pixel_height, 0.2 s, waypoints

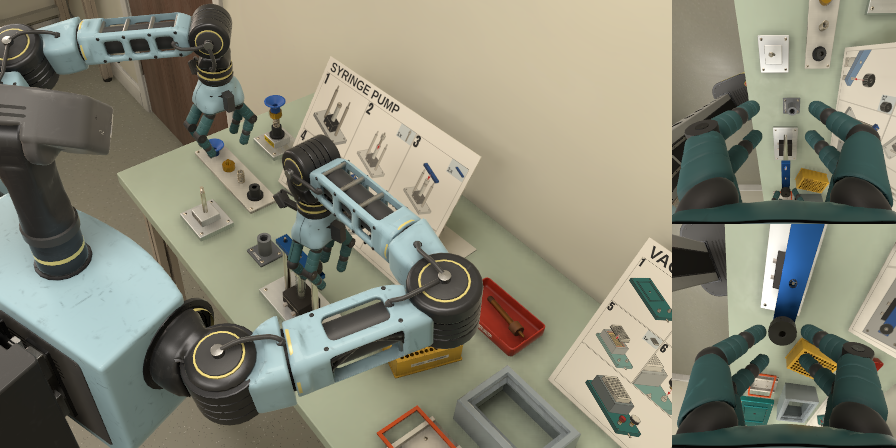R -19 904 811, 6 100 -6, 65 0 76, 34, tips 19 -25 131, 19 25 131, -19 25 131, -19 -25 131. L -204 819 1051, -2 100 2, 82 1 58, 49, tips 19 33 131, 19 -33 131, -19 -33 131, -19 33 131. Base. Camera 1069, 0 70 71, 100 0 0

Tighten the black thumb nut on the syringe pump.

R324264165500428500499t500500500i500501500r500500500 L222138251500500500501t500501500i500500500m500499500r500501500 B500500500
